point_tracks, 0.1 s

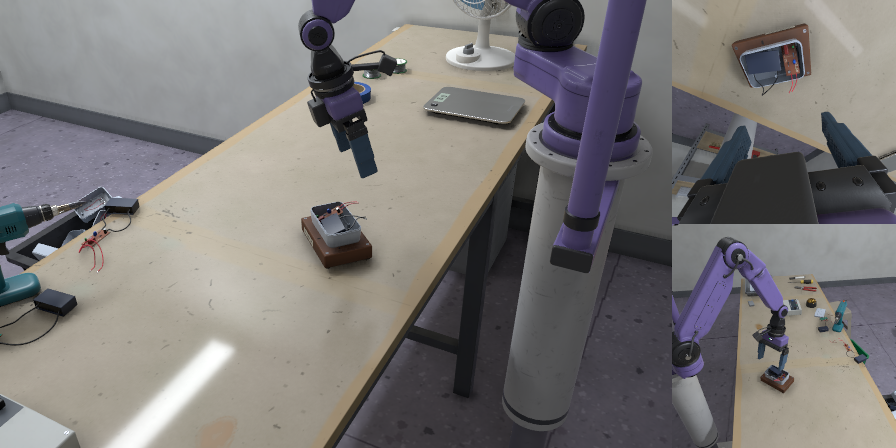R 33 -113 1058, 28 77 57, -31 -49 82, 94. Camera 634, -2 -85 -53
0: (334.2, 88.5, 0.990)
1: (367.4, 168.5, 1.012)
2: (343.8, 140.6, 1.105)

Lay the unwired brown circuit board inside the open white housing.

done
